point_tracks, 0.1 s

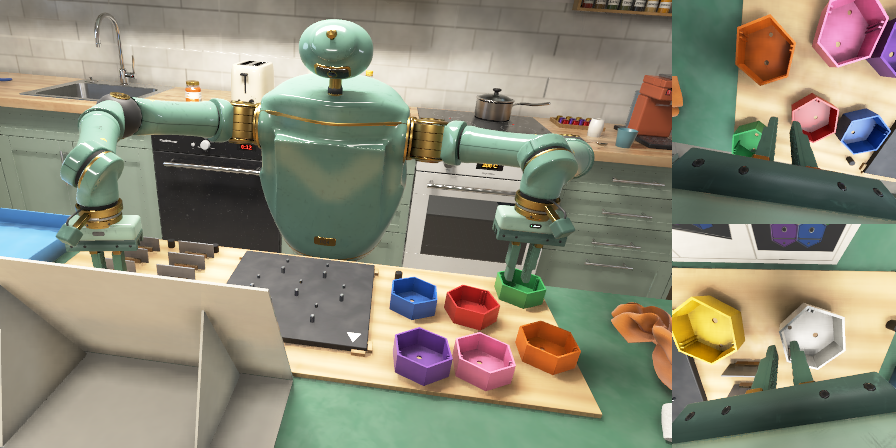R -395 102 823, -5 91 42, -99 0 -13, 18. L 326 89 833, -6 90 43, -99 -10 9, 18. Base. Camera 531, 6 -90 -42
0: (101.6, 219.0, 0.773)
1: (123.5, 280.5, 0.825)
2: (100.9, 280.9, 0.820)
10: (532.7, 211.6, 0.782)
11: (505.8, 271.3, 0.835)
12: (527.7, 273.8, 0.832)
base: (0.000, 0.000, 0.000)

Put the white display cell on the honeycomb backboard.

0: (102.0, 220.2, 0.774)
1: (123.6, 281.5, 0.827)
2: (101.0, 281.9, 0.821)
10: (532.8, 211.5, 0.782)
11: (505.8, 271.3, 0.835)
12: (527.7, 273.8, 0.832)
